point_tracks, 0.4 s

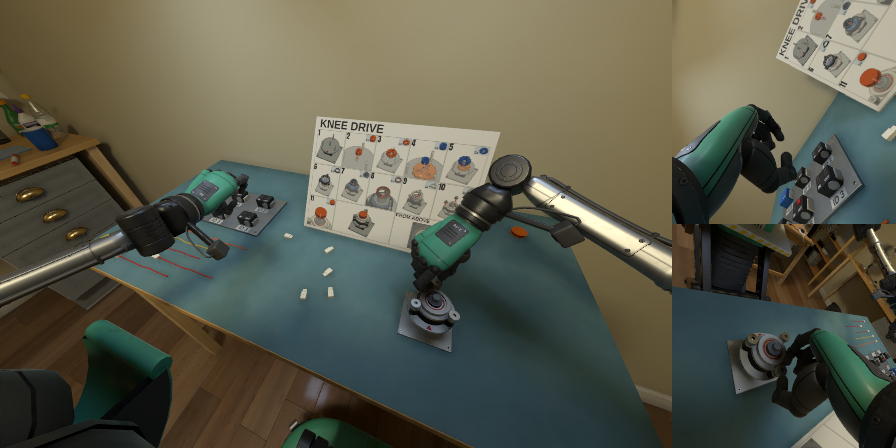R 186 114 431, 4 74 67, -90 32 -30, 7, tips 17 31 106, 19 62 108, 6 43 70, -9 40 62, -21 40 56. L -239 -65 549, -5 4 100, -49 87 -6, 9, tips 18 -30 107, 18 -64 108, 6 -44 74, -10 -40 66, -22 -39 59. Base. Head 22 36. Camera 453, -5 -74 -68
0: (450.6, 239.3, 0.350)
1: (436.8, 279.5, 0.435)
2: (426.0, 285.1, 0.427)
3: (0.017, 0.031, 0.106)
4: (0.019, 0.062, 0.108)
5: (0.006, 0.043, 0.070)
6: (-0.009, 0.040, 0.062)
7: (-0.021, 0.040, 0.056)
10: (213.6, 186.5, 0.429)
11: (234.6, 201.7, 0.548)
12: (240.7, 191.6, 0.550)
13: (0.018, -0.030, 0.107)
14: (0.018, -0.064, 0.108)
15: (0.006, -0.044, 0.074)
16: (-0.010, -0.040, 0.066)
17: (-0.022, -0.039, 0.059)
base: (0.000, 0.000, 0.000)
head: (0.384, 0.627)

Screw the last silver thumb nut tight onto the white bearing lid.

0: (451.4, 239.8, 0.350)
1: (438.3, 283.2, 0.429)
2: (427.6, 283.0, 0.431)
3: (0.020, 0.054, 0.093)
4: (0.022, 0.043, 0.096)
5: (0.006, 0.043, 0.071)
7: (-0.021, 0.039, 0.055)
10: (213.3, 186.6, 0.428)
11: (234.5, 201.7, 0.547)
12: (240.6, 191.6, 0.549)
16: (-0.010, -0.041, 0.065)
17: (-0.021, -0.039, 0.059)
